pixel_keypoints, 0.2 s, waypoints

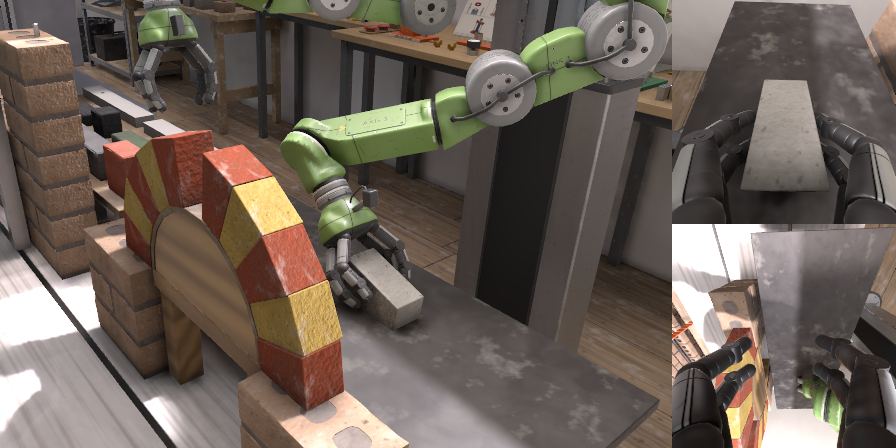R -267 -213 1085, 14 96 25, 77 -26 58, 70, tips 18 -43 146, 18 42 146, -18 43 146, -18 -43 146. L 66 100 974, 43 89 -17, -77 26 -58, 60, tips 18 37 147, 18 -39 146, -18 -39 146, -18 38 147. Base. Camera 550, 3 -90 -44

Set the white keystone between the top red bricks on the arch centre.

R331207500320320499369309501t500500500i500501500m500500500r500499500 L508492500529603509554586493t500484497i500523496m500523496r500478495 B500500500
